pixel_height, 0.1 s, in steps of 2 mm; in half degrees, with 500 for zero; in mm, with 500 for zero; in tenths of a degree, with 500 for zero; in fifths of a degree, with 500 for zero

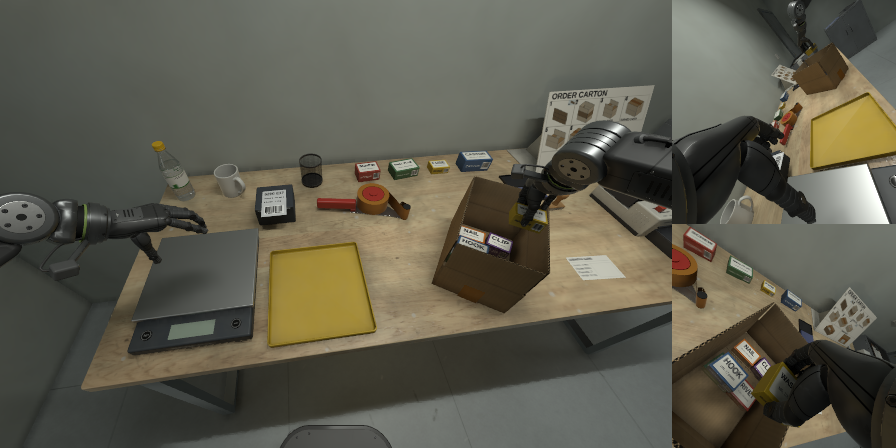R 403 413 389, 2 98 -20, 40 17 90, 39, tips 13 14 104, 18 66 106, 4 65 105, -10 65 102, -23 63 92. L -301 408 307, 21 97 15, -79 26 -56, 81, tips 13 10 103, 18 -89 104, 3 -90 105, -10 -90 102, -23 -88 86. Base. Head 0 49. Camera 1539, 0 75 66, 100 0 0

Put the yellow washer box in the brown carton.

R534210562500507500485t501533489i499482496m500489497r500496500l500498500 L179243566t500500500i500500500m500500500r500501501l500500500 B500500500 E500500
